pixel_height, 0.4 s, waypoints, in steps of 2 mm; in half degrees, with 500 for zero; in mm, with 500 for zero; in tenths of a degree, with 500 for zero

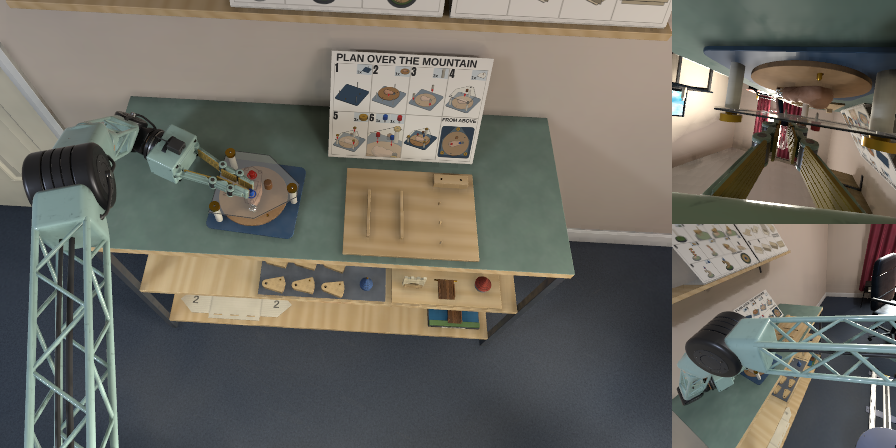R -229 1107 676, 91 17 -39, 39 1 92, 14. Base. Camera 2021, 1 89 46, 100 -1 0

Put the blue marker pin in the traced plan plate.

R242186456500500500495 B500500500
